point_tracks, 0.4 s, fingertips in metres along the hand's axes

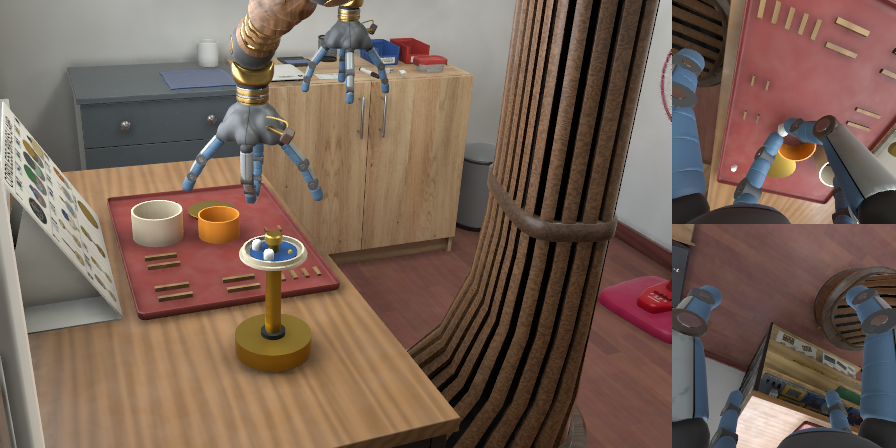R 26 -375 2050, -4 91 42, 9 42 -90, 195, tips 0 -110 179, 109 0 179, 0 109 179, -109 0 179. L -161 -63 1450, -5 90 43, -8 42 -90, 9, tips 0 14 179, 126 0 171, 0 -15 179, -126 0 172. Base. Camera 681, 4 -91 -42
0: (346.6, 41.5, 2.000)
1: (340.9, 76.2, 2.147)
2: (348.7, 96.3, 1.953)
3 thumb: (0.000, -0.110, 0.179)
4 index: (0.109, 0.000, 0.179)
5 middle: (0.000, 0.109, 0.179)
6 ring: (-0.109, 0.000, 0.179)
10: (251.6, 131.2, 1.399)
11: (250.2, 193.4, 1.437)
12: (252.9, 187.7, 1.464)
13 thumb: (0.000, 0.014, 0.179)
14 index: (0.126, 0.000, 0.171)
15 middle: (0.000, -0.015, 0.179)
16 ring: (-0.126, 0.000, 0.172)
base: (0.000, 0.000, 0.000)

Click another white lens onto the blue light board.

0: (346.6, 41.7, 2.000)
1: (340.9, 76.3, 2.147)
2: (348.7, 96.5, 1.953)
10: (258.8, 129.8, 1.302)
11: (257.7, 195.7, 1.344)
12: (260.0, 191.5, 1.362)
13 thumb: (0.000, 0.009, 0.177)
15 middle: (0.000, -0.008, 0.176)
16 ring: (-0.127, 0.000, 0.172)
